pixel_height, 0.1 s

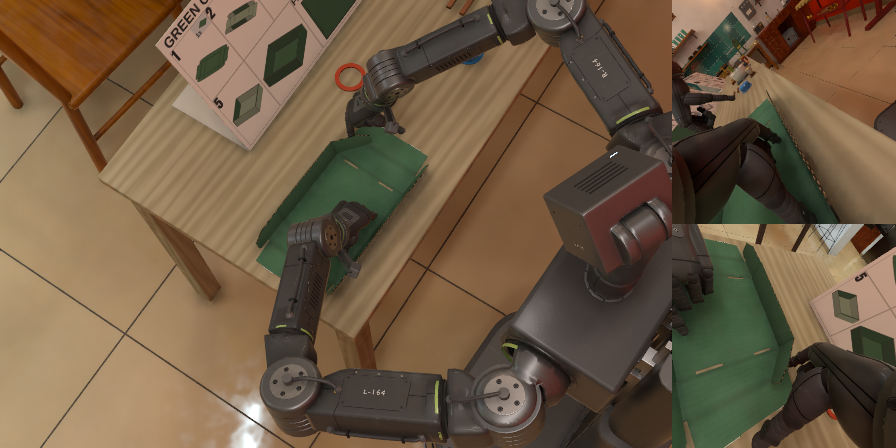R -51 1654 812, 34 94 -4, -93 34 11, 61, tips 12 -11 103, 13 89 104, 5 37 62, -8 34 55, -18 33 50. L -86 1700 625, 0 100 1, -59 1 -81, 63, tips 12 13 102, 13 -89 104, 5 -37 63, -9 -34 56, -18 -33 50. Base. Camera 1709, -7 93 36, 100 8 0

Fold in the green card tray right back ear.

R373146060499500499501t500500500i500502500m500500500r501500500l500500500 L358237000499500500485t500492502i501512504m500500500r500500500l500500500
